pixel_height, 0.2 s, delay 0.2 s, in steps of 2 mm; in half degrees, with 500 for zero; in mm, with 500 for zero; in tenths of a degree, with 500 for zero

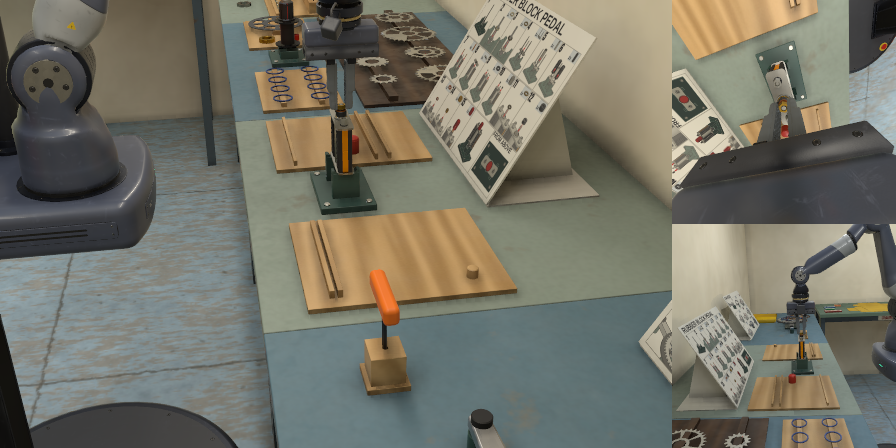R 0 443 1236, 0 100 0, -99 0 -15, 12. Base. Camera 1456, -1 47 88, 100 2 0

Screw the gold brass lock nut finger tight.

R340100506499599500496 B500500500
